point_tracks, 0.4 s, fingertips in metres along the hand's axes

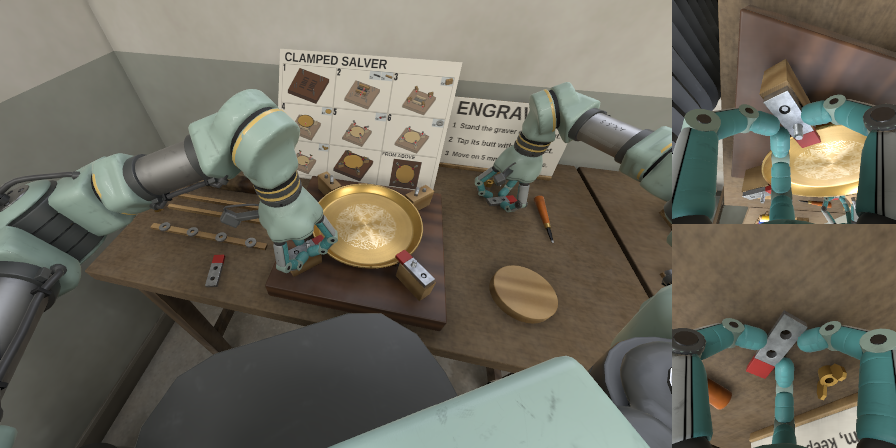R 409 -61 698, 0 65 76, -18 -74 64, 28, tips 0 -25 133, 19 11 132, -16 10 132. L -51 52 487, 16 63 76, -54 -59 60, 16, tips 0 25 133, 9 -8 130, -7 -8 132. Base. Head -17 49. Camera 1288, 0 -66 -76
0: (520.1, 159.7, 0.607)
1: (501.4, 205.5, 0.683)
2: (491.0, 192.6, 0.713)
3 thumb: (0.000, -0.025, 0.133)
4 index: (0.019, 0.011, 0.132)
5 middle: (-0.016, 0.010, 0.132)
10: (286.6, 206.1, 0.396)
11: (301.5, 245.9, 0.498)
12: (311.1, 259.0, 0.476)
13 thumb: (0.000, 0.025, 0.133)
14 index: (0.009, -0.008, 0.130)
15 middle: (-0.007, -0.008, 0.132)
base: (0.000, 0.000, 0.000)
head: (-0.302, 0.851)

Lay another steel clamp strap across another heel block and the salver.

0: (520.1, 159.8, 0.607)
1: (498.9, 202.3, 0.690)
2: (493.4, 195.6, 0.706)
3 thumb: (0.000, -0.014, 0.128)
4 index: (0.008, 0.004, 0.127)
5 middle: (-0.006, 0.003, 0.127)
10: (286.2, 205.7, 0.396)
11: (303.2, 248.3, 0.493)
12: (308.7, 255.8, 0.480)
13 thumb: (0.000, 0.012, 0.126)
14 index: (0.009, 0.001, 0.127)
15 middle: (-0.007, 0.002, 0.128)
head: (-0.300, 0.851)
